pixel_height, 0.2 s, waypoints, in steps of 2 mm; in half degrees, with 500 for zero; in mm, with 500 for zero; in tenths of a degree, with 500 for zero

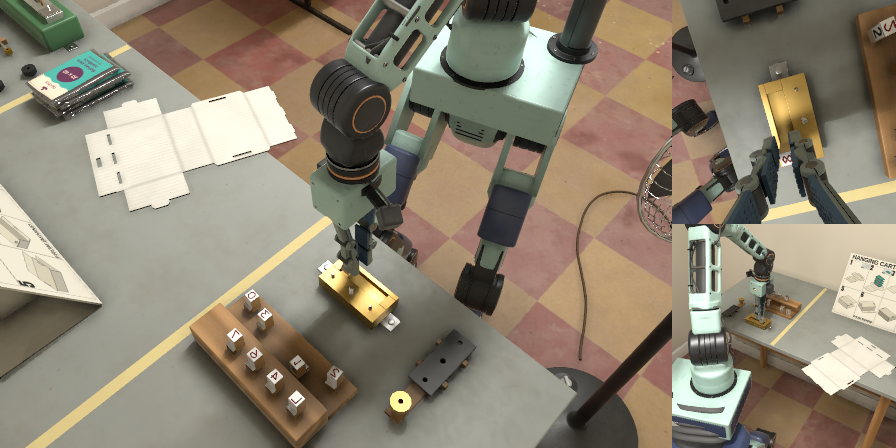R 29 687 468, 5 100 -5, -71 0 -71, 14. Base. Camera 1557, 0 79 61, 100 0 0

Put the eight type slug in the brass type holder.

R356258432500500500486 B500500500
